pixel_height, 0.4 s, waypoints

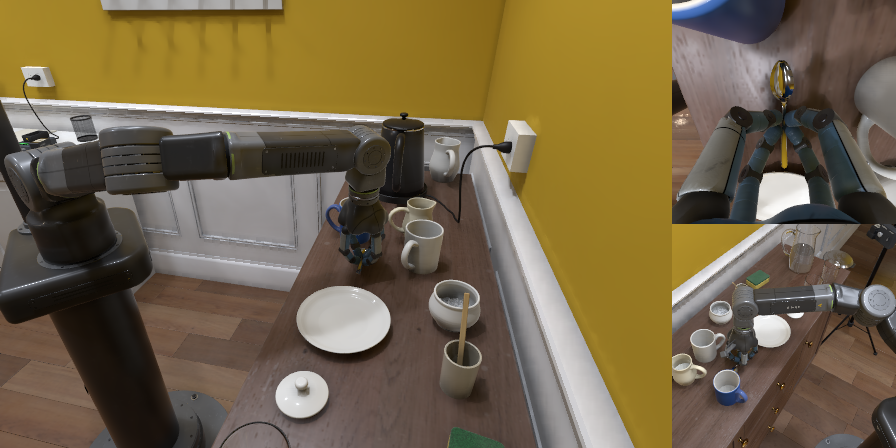R 56 470 679, 2 100 9, 54 6 -84, 10, tips 0 -13 145, 12 0 144, 1 13 145, -13 -1 145. Camera 500, 0 50 87, 100 0 0

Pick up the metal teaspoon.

R360256030501508500496t500501500i498500500m499498499r503501499
